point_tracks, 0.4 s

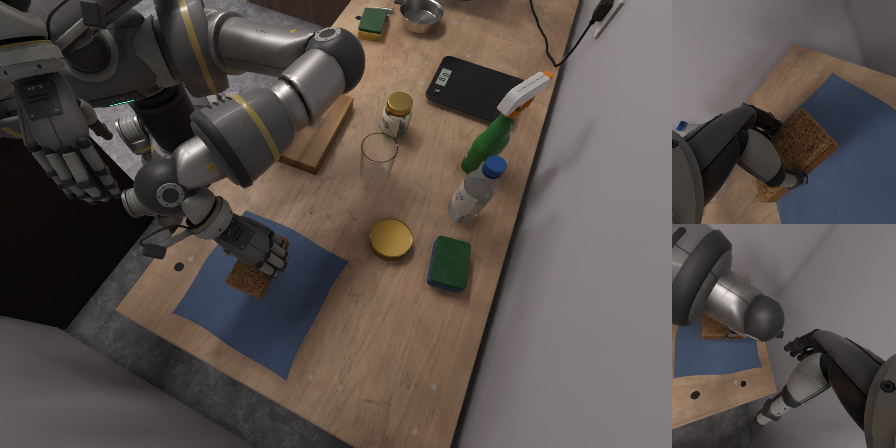R -302 -82 449, -1 43 90, 32 86 -40, 81, tips 13 -10 103, 18 89 104, 3 90 105, -11 90 102, -24 88 86. L -134 67 581, 2 37 93, -90 -40 17, 56, tips 14 -5 105, 17 -74 105, 3 -74 105, -11 -73 102, -23 -72 91. Camera 632, 1 -43 -90
0: (35.8, 90.3, 0.341)
1: (105.0, 132.6, 0.470)
2: (109.2, 192.3, 0.429)
3: (0.013, -0.010, 0.103)
4: (0.018, 0.089, 0.104)
5: (0.003, 0.090, 0.105)
6: (-0.011, 0.090, 0.102)
7: (-0.024, 0.088, 0.086)
10: (236.6, 239.2, 0.470)
11: (237.6, 252.6, 0.588)
12: (276.0, 271.4, 0.574)
13: (0.014, -0.005, 0.105)
14: (0.017, -0.074, 0.105)
15: (0.003, -0.074, 0.105)
16: (-0.011, -0.073, 0.102)
17: (-0.023, -0.072, 0.091)

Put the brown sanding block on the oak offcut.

10: (239.6, 229.9, 0.475)
11: (246.1, 244.8, 0.594)
12: (273.3, 264.5, 0.579)
13: (0.012, -0.031, 0.102)
14: (0.017, -0.060, 0.105)
15: (0.003, -0.065, 0.104)
16: (-0.011, -0.069, 0.102)
17: (-0.023, -0.071, 0.092)
